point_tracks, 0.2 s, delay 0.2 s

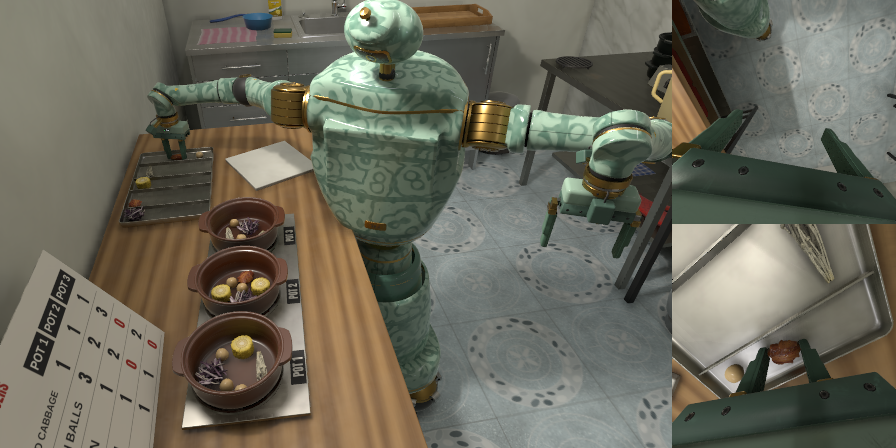R -550 -237 1624, 1 80 60, -99 -8 12, 43. L 441 37 847, 1 80 60, 96 16 -23, 110. Base. Camera 794, -1 -80 -60
0: (168.0, 122.1, 1.552)
1: (184.4, 154.9, 1.620)
2: (167.2, 153.8, 1.628)
10: (601.4, 187.0, 0.776)
11: (619.2, 249.5, 0.833)
12: (541.3, 237.5, 0.862)
base: (0.000, 0.000, 0.000)

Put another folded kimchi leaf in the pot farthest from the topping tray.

0: (168.1, 122.0, 1.552)
1: (183.6, 154.8, 1.621)
2: (168.0, 153.8, 1.628)
